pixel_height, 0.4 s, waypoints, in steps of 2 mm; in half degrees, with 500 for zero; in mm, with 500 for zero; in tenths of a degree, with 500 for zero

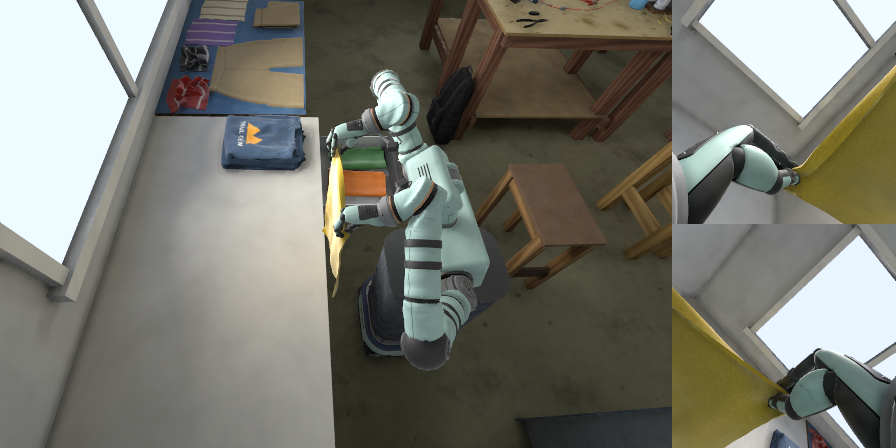R 36 659 636, -34 94 -2, -94 -34 -8, 0, tips 13 32 104, 17 40 105, 3 39 106. L 56 658 395, -33 94 -2, 94 33 8, 0, tips 13 -32 105, 19 -42 106, 3 -39 105. Base. Camera 1932, 5 85 53, 100 -6 0

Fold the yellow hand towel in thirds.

R345158624500500490500t504535480i498477486m501487491 L356235625501500490500t505464479i496526485m501512493
